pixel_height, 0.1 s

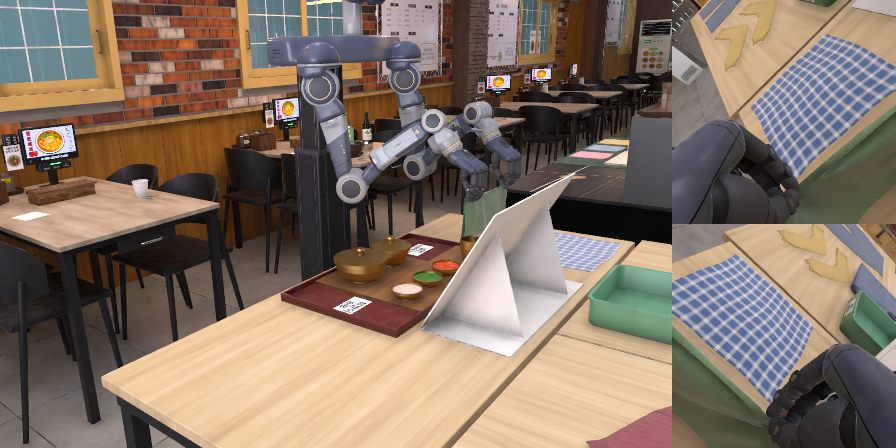R 373 403 1591, 0 100 0, 84 0 -54, 0, tips 16 44 122, 22 54 125, 4 51 125, -13 47 122, -27 49 109. L 499 404 1741, 0 100 0, -66 0 75, 0, tips 17 -47 121, 20 -59 126, 4 -52 123, -13 -50 121, -27 -52 109. Base. Camera 547, -1 28 96, 100 4 0

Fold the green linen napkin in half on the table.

R473192153t503520490i498484493m501494497r500500500l500500500 L504180151t501482491i499518493m500503499r500500500l500500500 B500500500
